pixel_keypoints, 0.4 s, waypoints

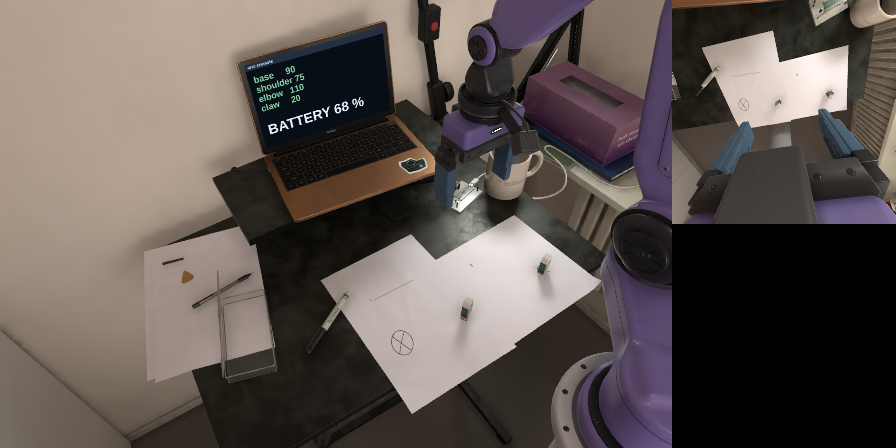R 201 -61 700, 9 68 73, 87 -41 27, 94. Camera 737, -9 -68 -73

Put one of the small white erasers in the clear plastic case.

R601413627606529574633496566
